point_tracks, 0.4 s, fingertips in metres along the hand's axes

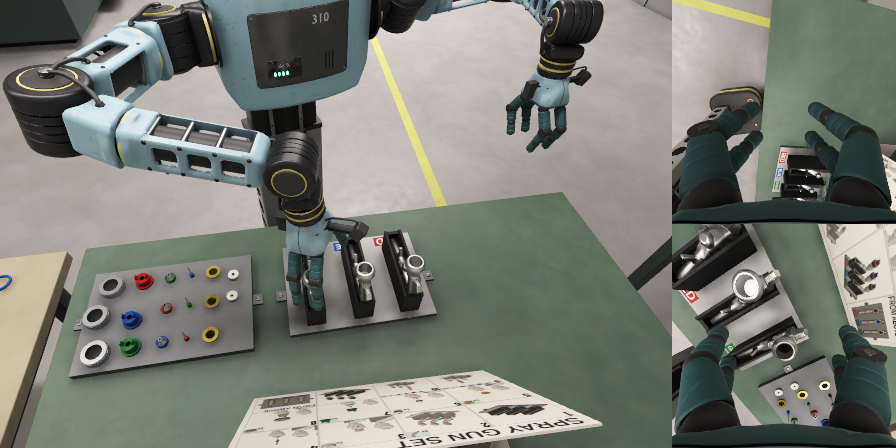R -25 74 659, 14 67 73, -32 72 -61, 112, tips 18 -66 131, 19 66 131, -19 65 131, -19 -65 131. L 404 -185 813, 1 71 71, 31 67 -68, 49, tips 19 33 131, 19 -33 131, -19 -33 131, -19 33 131. Base. Camera 715, 1 -64 -77
0: (306.8, 218.3, 0.571)
1: (332.8, 237.6, 0.699)
2: (306.0, 299.3, 0.618)
3 thumb: (0.018, -0.066, 0.131)
4 index: (0.019, 0.066, 0.131)
5 middle: (-0.019, 0.065, 0.131)
6 ring: (-0.019, -0.065, 0.131)
10: (549.3, 78.9, 0.728)
11: (538.7, 143.3, 0.789)
12: (517.4, 126.2, 0.836)
13 thumb: (0.019, 0.033, 0.131)
14 index: (0.019, -0.033, 0.131)
15 middle: (-0.019, -0.033, 0.131)
16 ring: (-0.019, 0.033, 0.131)
base: (0.000, 0.000, 0.000)

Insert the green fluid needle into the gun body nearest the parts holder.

0: (298.9, 218.2, 0.571)
1: (324.5, 242.2, 0.691)
2: (302.0, 293.2, 0.625)
3 thumb: (0.018, -0.050, 0.131)
4 index: (0.019, 0.052, 0.131)
5 middle: (-0.019, 0.051, 0.131)
6 ring: (-0.019, -0.052, 0.131)
10: (549.3, 79.0, 0.728)
11: (538.8, 143.3, 0.789)
12: (517.4, 126.2, 0.836)
14 index: (0.019, -0.034, 0.131)
